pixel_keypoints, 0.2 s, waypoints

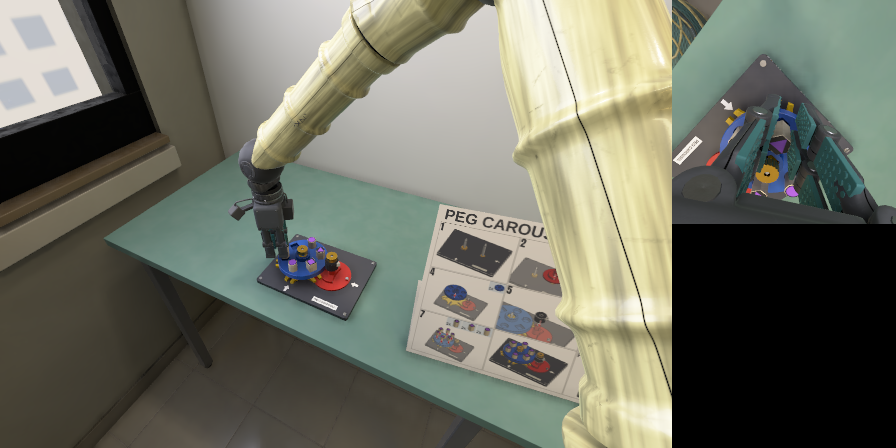R -141 55 759, 1 76 64, -5 -64 76, 19. Base. Head -3 41. Camera 612, 0 -76 -65

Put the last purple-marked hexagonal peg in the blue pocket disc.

R434475504441540509441528499 B500500500
